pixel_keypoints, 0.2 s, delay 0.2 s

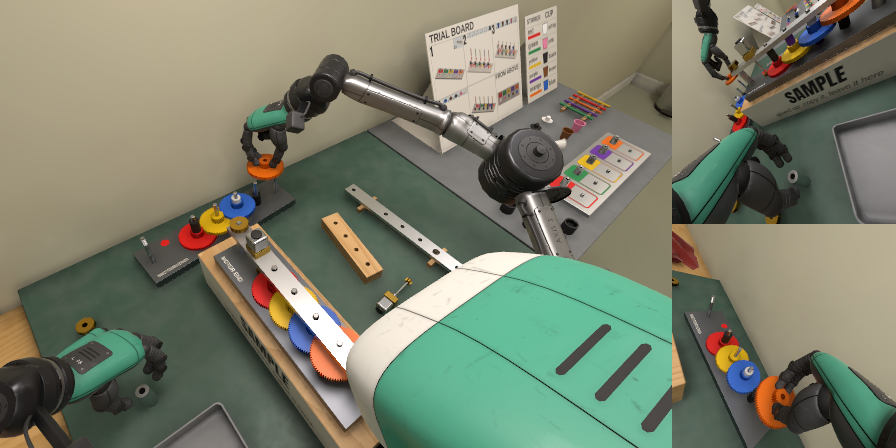R -138 -126 739, -13 64 75, -95 -30 9, 17, tips 15 33 124, 24 64 125, 7 66 125, -10 42 58, -22 41 53. L -273 223 517, -9 66 75, -45 65 -62, 32, tips 15 -23 125, 24 -70 125, 7 -71 126, -10 -40 66, -21 -39 60. Base. Camera 621, 8 -66 -75

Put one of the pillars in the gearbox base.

R417329495424412495415406496t501506499i500498499m500497499r500500499l500500500 L278701540295774537320727529t500500500i500500500m500500500r500499499l500500500 B500500500
